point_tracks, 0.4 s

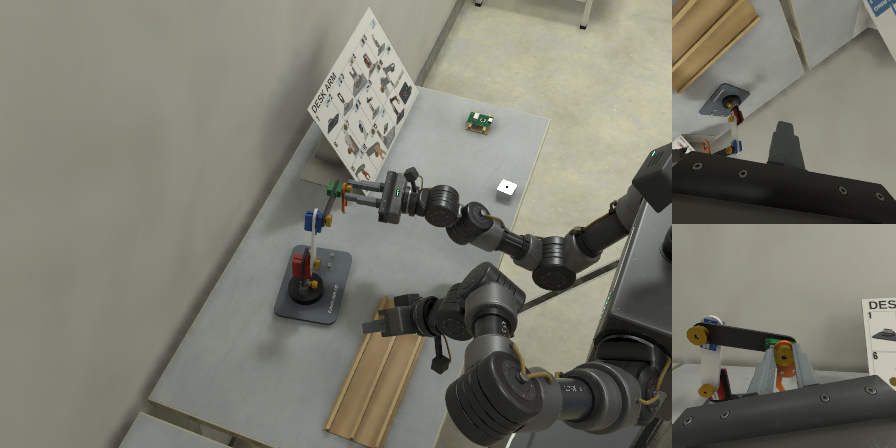R 36 -76 1908, -97 -17 14, 22 -86 46, 24. L 63 188 1522, -70 21 69, -70 -2 -71, 0. Base. Camera 1657, -3 -62 -78
0: (402.4, 198.5, 1.891)
1: (348.5, 197.8, 1.898)
2: (352.6, 181.4, 1.918)
10: (420.0, 317.6, 1.439)
11: (365.7, 326.6, 1.515)
12: (373.1, 325.9, 1.529)
base: (0.000, 0.000, 0.000)

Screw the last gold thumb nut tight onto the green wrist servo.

0: (402.3, 198.5, 1.890)
1: (349.6, 193.1, 1.903)
2: (351.5, 186.1, 1.913)
10: (420.1, 317.3, 1.440)
11: (365.6, 326.3, 1.515)
12: (373.4, 325.5, 1.529)
